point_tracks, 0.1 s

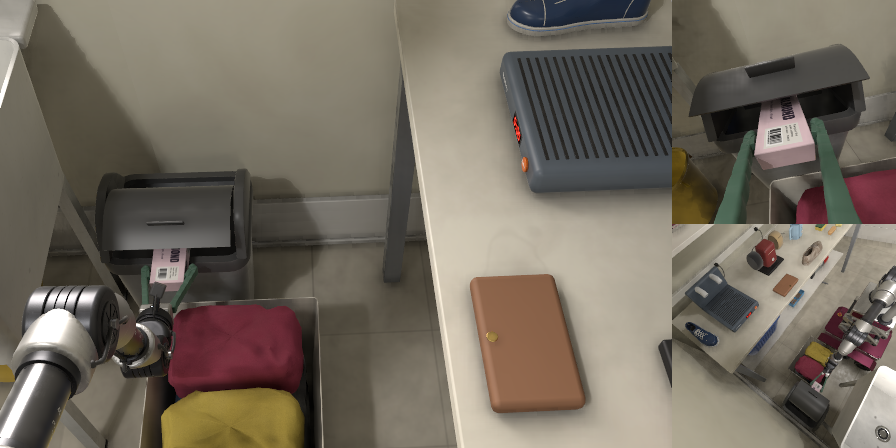R -344 100 1512, -3 -52 86, 100 -3 2, 79. Camera 1708, 0 -59 -81
0: (158.2, 307.0, 1.410)
1: (144.3, 272.1, 1.511)
2: (192.5, 270.5, 1.513)

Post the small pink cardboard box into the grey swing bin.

0: (159.8, 295.3, 1.424)
1: (146.5, 261.5, 1.526)
2: (193.1, 260.1, 1.528)
